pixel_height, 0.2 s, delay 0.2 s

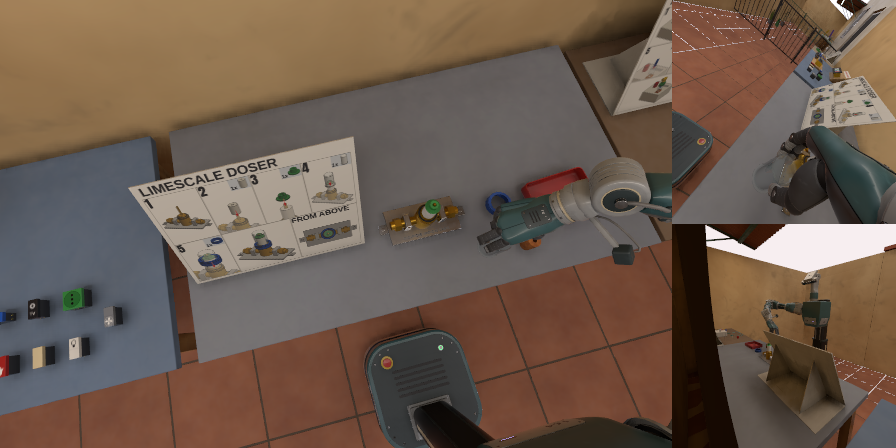R 332 691 157, 0 100 0, -97 0 -25, 35, tips 16 22 124, 24 73 125, 6 72 125, -10 43 56, -22 42 51. Base. Camera 832, -1 96 27, 100 1 0

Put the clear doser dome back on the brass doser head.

R484219187500500500485t502522494i499488498m500490497r500500500l501499501 B500500500
